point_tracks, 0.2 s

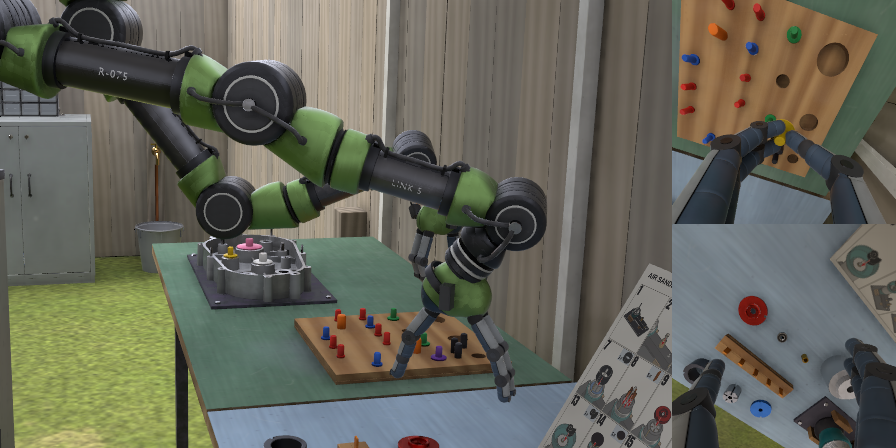R 150 198 1209, -3 98 20, 90 11 -42, 126, tips 0 -75 146, 12 74 147, -12 74 147. L 179 101 1700, -9 98 17, 88 -1 48, 1, tips 0 9 145, 12 -7 146, -12 -10 147. Base. Camera 567, 3 -98 -20
0: (455.6, 286.5, 1.185)
1: (398.1, 366.1, 1.240)
2: (505.5, 386.5, 1.178)
3: (0.000, -0.075, 0.146)
4: (0.012, 0.074, 0.147)
5: (-0.012, 0.074, 0.147)
10: (440.1, 213.5, 1.680)
11: (437.7, 278.1, 1.705)
12: (428.3, 278.4, 1.695)
13: (0.000, 0.009, 0.145)
14: (0.012, -0.007, 0.146)
15: (-0.012, -0.010, 0.147)
base: (0.000, 0.000, 0.000)

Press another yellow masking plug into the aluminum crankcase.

0: (455.6, 286.7, 1.186)
1: (398.2, 366.2, 1.240)
2: (505.6, 386.6, 1.178)
10: (412.9, 205.9, 1.730)
11: (410.3, 268.7, 1.755)
12: (402.2, 269.3, 1.743)
13: (0.000, 0.002, 0.142)
14: (0.012, -0.003, 0.144)
15: (-0.012, -0.003, 0.144)
